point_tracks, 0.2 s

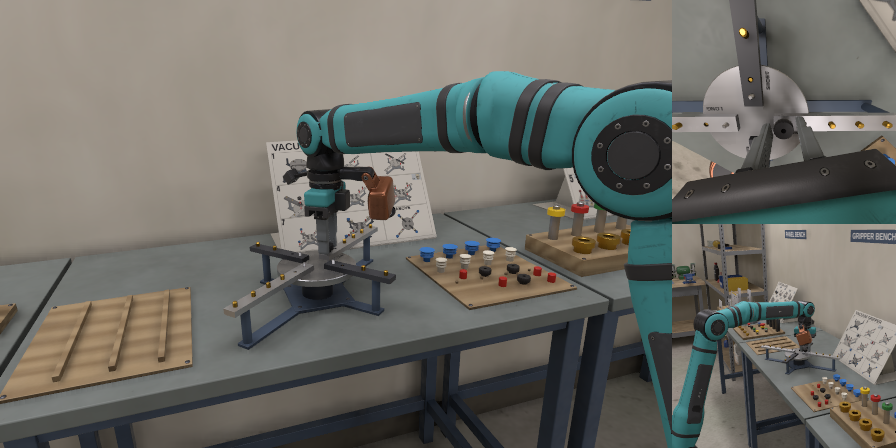R -17 41 923, 3 95 30, 34 -30 89, 33. Camera 412, -2 -95 -30
0: (324.6, 185.5, 0.886)
1: (321.9, 247.9, 0.899)
2: (331.1, 239.1, 0.946)

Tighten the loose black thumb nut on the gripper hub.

0: (324.6, 185.2, 0.886)
1: (330.0, 247.6, 0.898)
2: (323.4, 239.0, 0.947)
